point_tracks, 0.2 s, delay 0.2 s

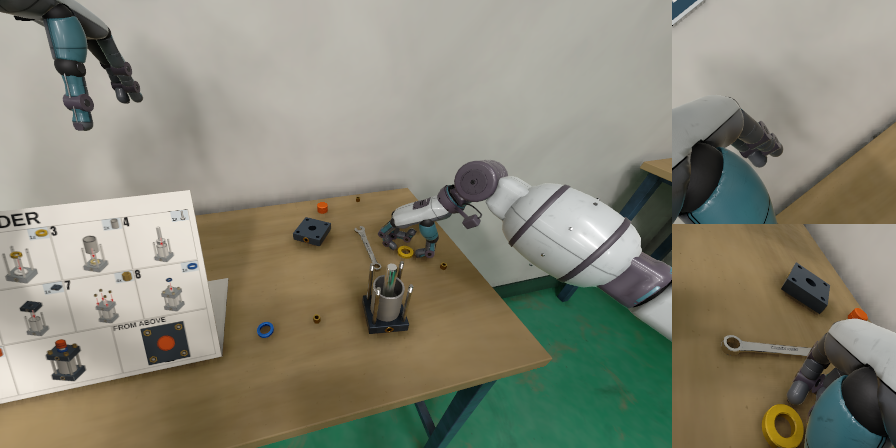R 179 70 737, 0 79 61, -91 -25 33, 27, tips 23 25 138, 24 91 139, 9 54 91. L -360 -191 455, 0 79 61, 9 61 -79, 119, tips 21 14 152, 30 -130 154, 6 -130 154. Base. Camera 1362, 0 -79 -62
0: (412.2, 212.2, 0.664)
1: (413.8, 252.8, 0.729)
2: (395.5, 247.6, 0.745)
3: (0.023, 0.025, 0.138)
4: (0.024, 0.091, 0.139)
5: (0.009, 0.054, 0.091)
10: (63.6, 7.9, 0.381)
11: (81.2, 116.6, 0.400)
12: (128.4, 91.6, 0.509)
13: (0.021, 0.014, 0.152)
14: (0.030, -0.130, 0.154)
15: (0.006, -0.130, 0.154)
base: (0.000, 0.000, 0.000)

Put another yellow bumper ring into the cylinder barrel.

0: (411.9, 213.5, 0.665)
1: (413.3, 253.9, 0.731)
2: (395.7, 248.8, 0.746)
3: (0.024, 0.026, 0.136)
4: (0.024, 0.090, 0.137)
5: (0.008, 0.054, 0.088)
10: (63.1, 7.7, 0.381)
11: (80.8, 116.6, 0.400)
12: (128.1, 91.5, 0.509)
